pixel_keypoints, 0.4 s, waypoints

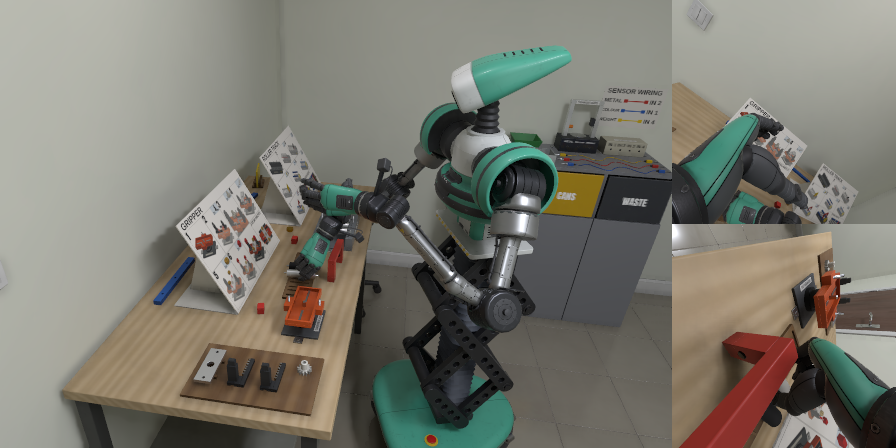R -104 152 1458, -58 59 57, -11 63 -77, 17, tips 15 24 124, 16 69 125, 7 43 74, -10 40 66, -22 39 59. L -23 -104 1183, -25 -36 90, 97 -7 24, 96, tips 15 12 123, 21 -106 124, 4 -106 125, -13 -107 122, -28 -104 102. Base. Camera 1686, 3 -88 -47

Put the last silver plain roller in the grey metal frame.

R488542504468566506465581501t500500500i500501501m500500500l500500500 L502459500
